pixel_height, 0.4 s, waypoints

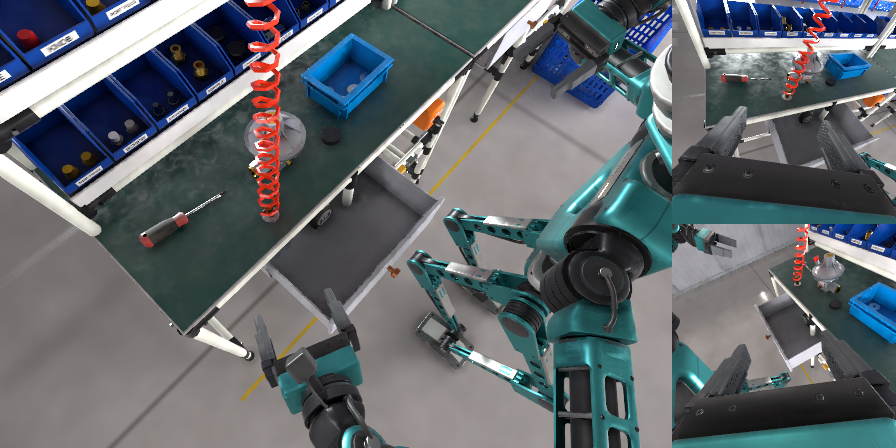R 388 493 529, -76 52 -41, -45 4 89, 94. L -36 540 97, -34 47 82, 92 1 38, 94. Camera 944, 3 91 40, 100 -4 0

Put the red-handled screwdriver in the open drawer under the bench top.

R538070450 L233271321496459495500
